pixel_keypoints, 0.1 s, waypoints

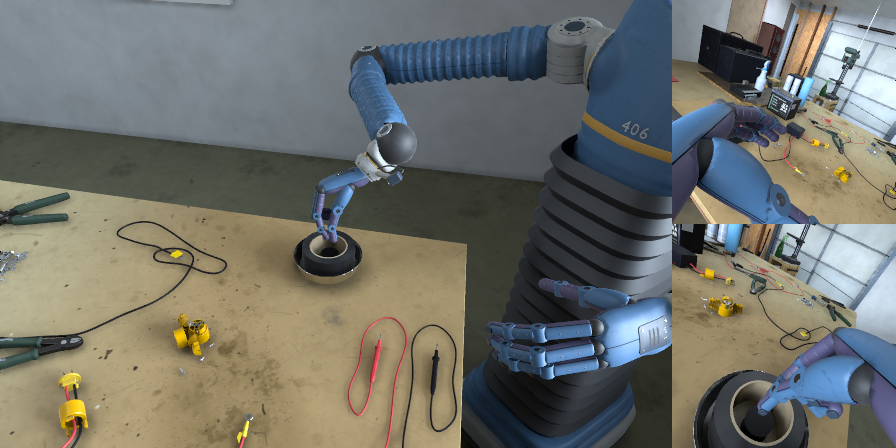R -14 22 1061, -19 94 27, -98 -17 -8, 0, tips 17 31 144, 15 46 143, 6 35 79, -9 32 71. L 233 103 617, -70 -4 72, 68 -34 65, 116, tips 15 27 139, 23 -111 142, 6 -111 142, -11 -111 137. Camera 749, 0 -80 -60

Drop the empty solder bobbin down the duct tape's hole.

R503427496t499496499i500510499m500499501r500500500 L795650500709589500661662500
